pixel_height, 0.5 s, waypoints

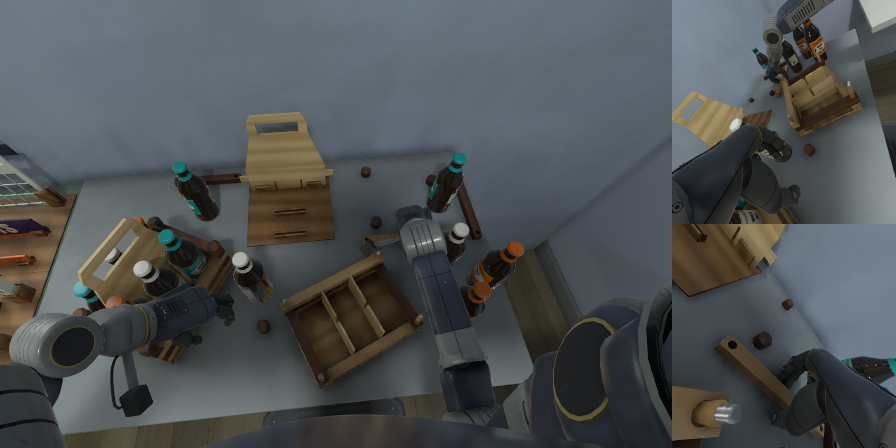R 180 717 374, 26 97 2, -10 0 100, 37, tips 15 21 125, 24 73 125, 6 73 125, -10 40 66, -21 39 59. L -223 602 130, 0 100 -1, -75 0 -66, 41, tips 15 -19 124, 24 -75 125, 6 -74 125, -10 -40 66, -21 -39 59. Base. Head -6 60. Camera 735, 0 87 50, 100 0 0

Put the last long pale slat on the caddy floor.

R408236018500500500484t500509500i500491500m500491500r500500499l500500500 L210327132500500500501t500500500i500499500m500500500r500500500l500500500 B500500500 E500500
